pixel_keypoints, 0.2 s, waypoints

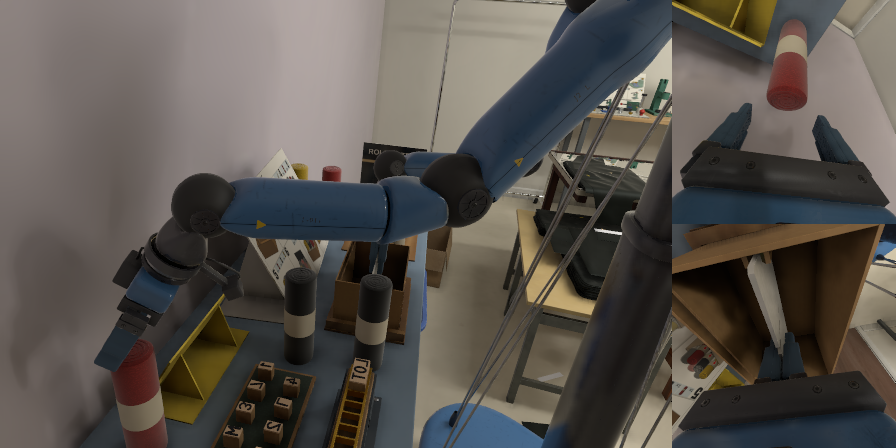R 90 97 1000, -13 99 10, 98 15 -16, 6. L -280 145 594, -58 74 33, 4 44 -90, 86. Camera 626, 6 -90 -44

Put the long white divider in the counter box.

R547484500529561501548566499 L330566500
